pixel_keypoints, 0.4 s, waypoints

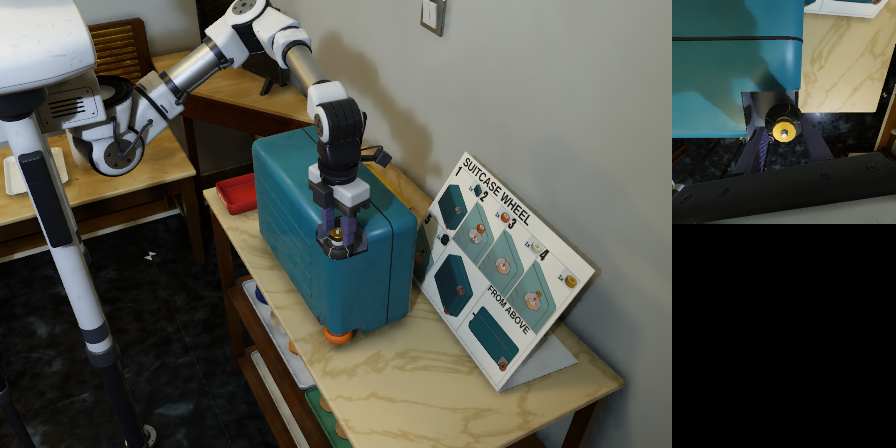R 4 12 1139, 0 78 62, 64 48 -60, 45. Base. Camera 1006, 0 -78 -62

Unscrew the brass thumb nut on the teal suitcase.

R502427499507494504496526496 B500500500
